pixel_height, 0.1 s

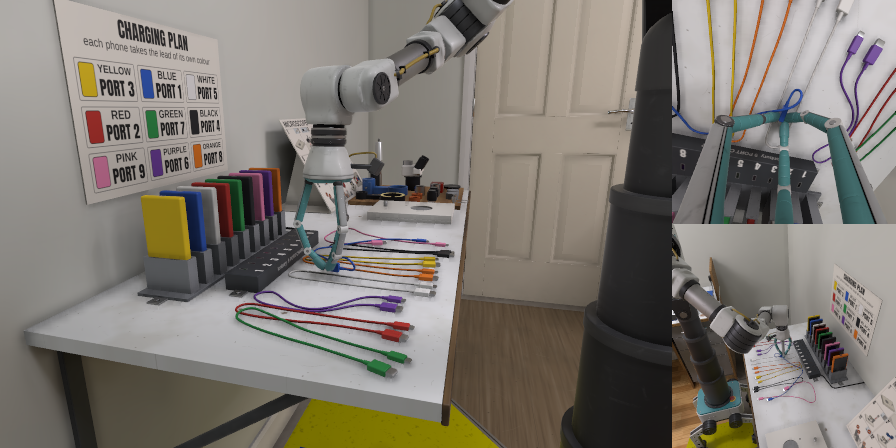R -21 258 729, -4 100 -6, -50 -7 -86, 5, tips 0 -13 200, 6 3 200, -5 4 199. Base. Camera 286, 0 25 97, 100 2 0

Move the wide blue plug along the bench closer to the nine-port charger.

R325260032482500510495t500505499i497495498m504496498 B500500500
